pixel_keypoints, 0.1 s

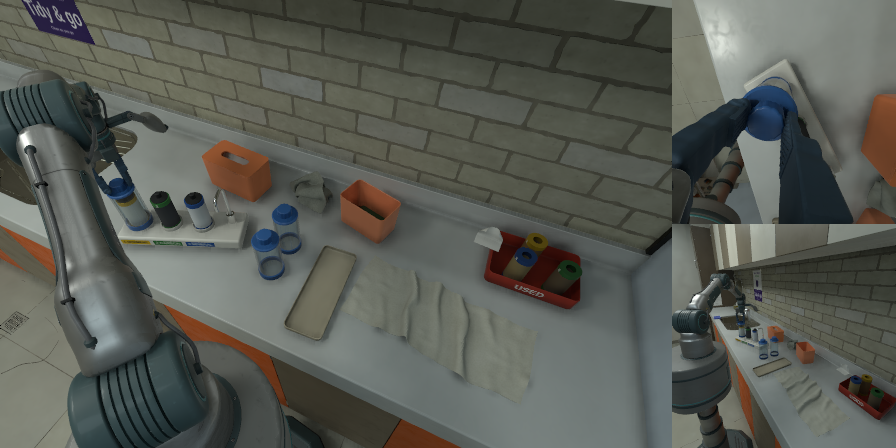R -597 -121 1008, -1 65 76, 74 -51 43, 40. Base. Camera 901, 1 -65 -76

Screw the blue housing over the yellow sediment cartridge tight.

R269383500276444496302426503 B500500500
